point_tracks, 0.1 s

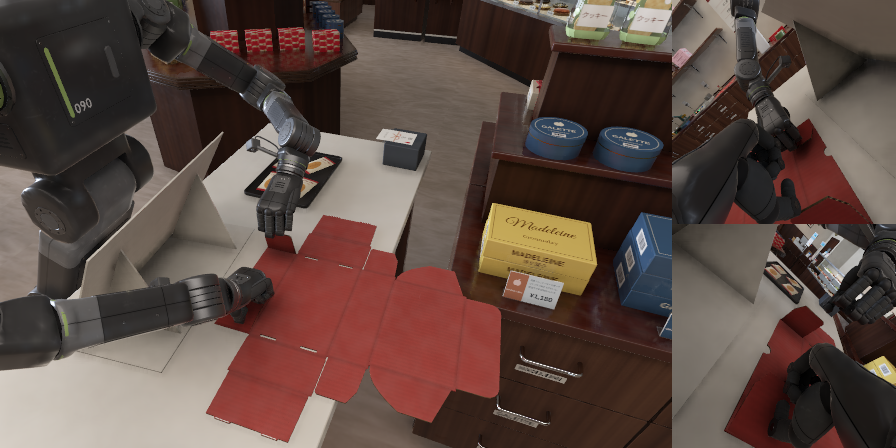R -175 168 857, 9 66 74, 31 -73 61, 0, tips 17 27 103, 20 33 76, 6 43 74, -10 40 66, -21 39 60. L -137 30 884, -6 89 45, 31 -41 86, 0, tips 17 -24 106, 19 -33 76, 6 -44 74, -10 -40 66, -22 -39 59. Base. Camera 1470, 1 -78 -62
0: (234.2, 271.0, 0.767)
1: (248.1, 308.6, 0.850)
2: (252.3, 300.3, 0.863)
3: (0.017, 0.027, 0.103)
4: (0.020, 0.033, 0.076)
5: (0.006, 0.043, 0.074)
6: (-0.010, 0.040, 0.066)
7: (-0.021, 0.039, 0.060)
10: (270.5, 184.5, 0.831)
11: (273.0, 235.1, 0.893)
12: (268.8, 239.2, 0.876)
13: (0.017, -0.024, 0.106)
14: (0.019, -0.033, 0.076)
15: (0.006, -0.044, 0.074)
16: (-0.010, -0.040, 0.066)
17: (-0.022, -0.039, 0.059)
base: (0.000, 0.000, 0.000)

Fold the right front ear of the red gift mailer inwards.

0: (233.8, 274.2, 0.772)
1: (247.9, 310.5, 0.856)
2: (252.0, 302.3, 0.868)
3: (0.017, 0.024, 0.106)
4: (0.019, 0.033, 0.076)
5: (0.006, 0.043, 0.075)
6: (-0.010, 0.040, 0.065)
10: (297.0, 187.1, 0.829)
11: (296.1, 239.6, 0.884)
12: (291.7, 243.0, 0.866)
13: (0.017, -0.024, 0.107)
14: (0.019, -0.034, 0.076)
17: (-0.021, -0.039, 0.060)
